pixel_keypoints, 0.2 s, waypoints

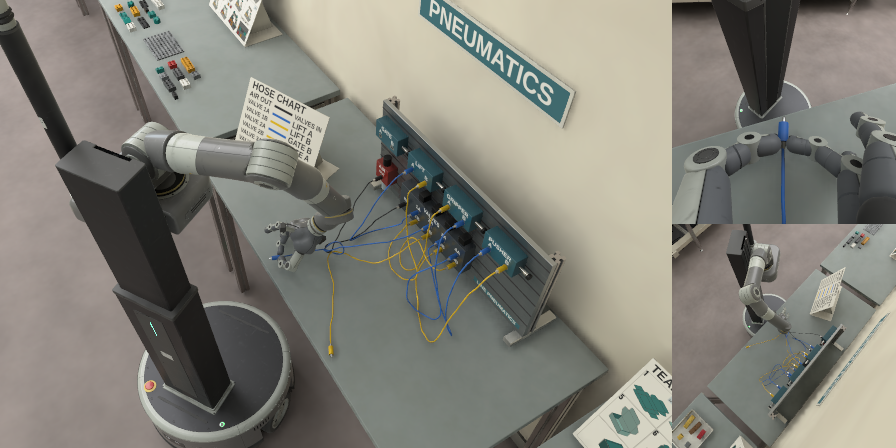R -176 101 1849, -65 51 57, -14 -81 56, 6, tips 0 -16 159, 30 95 176, 0 13 160, -30 96 176. Base. Camera 1515, -2 -64 -76

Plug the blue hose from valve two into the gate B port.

R461519501436550501436544498t500521485i500500500m500468476r500500500 B500500500
